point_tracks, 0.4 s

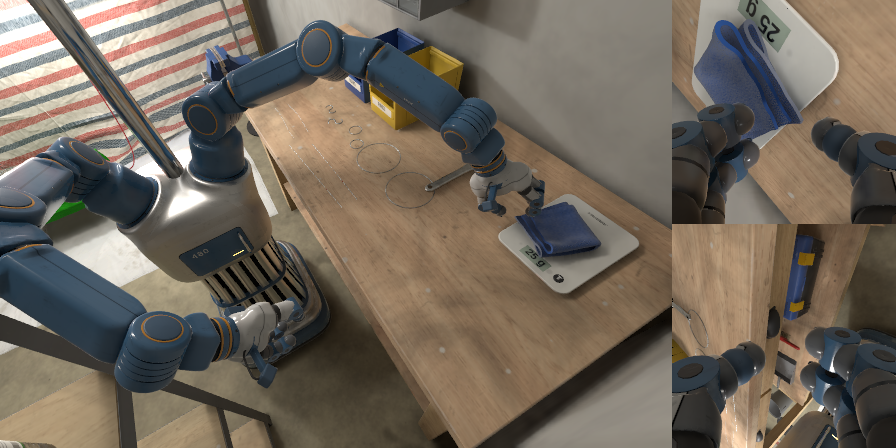R -84 177 559, 64 10 77, -53 78 33, 25, tips 0 -25 116, 15 23 117, -15 23 118. L 369 -39 667, 64 61 48, -68 15 72, 37, tips 0 31 116, 15 -29 117, -15 -29 117. Camera 642, -14 -59 -80
0: (224.9, 336.2, 0.468)
1: (293.1, 315.8, 0.552)
2: (280.7, 333.6, 0.567)
3: (0.000, -0.025, 0.116)
4: (0.015, 0.023, 0.117)
5: (-0.015, 0.023, 0.118)
10: (489.6, 163.9, 0.610)
11: (498.7, 206.8, 0.687)
12: (528.6, 201.5, 0.646)
13: (0.000, 0.031, 0.116)
14: (0.015, -0.029, 0.117)
15: (-0.015, -0.029, 0.117)

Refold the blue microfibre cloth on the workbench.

0: (224.9, 336.3, 0.467)
1: (293.2, 315.8, 0.552)
2: (280.7, 333.7, 0.567)
4: (0.015, 0.024, 0.118)
10: (490.8, 162.3, 0.607)
11: (500.4, 206.2, 0.683)
12: (530.3, 199.2, 0.644)
13: (0.000, 0.030, 0.116)
